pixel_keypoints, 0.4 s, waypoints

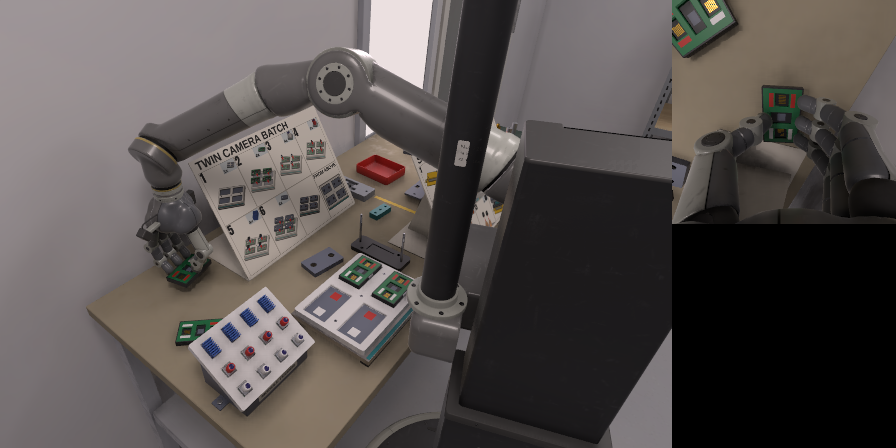R -341 83 1036, 0 81 58, -92 -23 32, 31, tips 0 -29 176, 30 26 178, 0 26 178, -30 26 178. Base. Camera 739, 0 -81 -59

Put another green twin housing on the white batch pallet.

R332451460349526462340517465t500509497i500496499m500495499r500495499
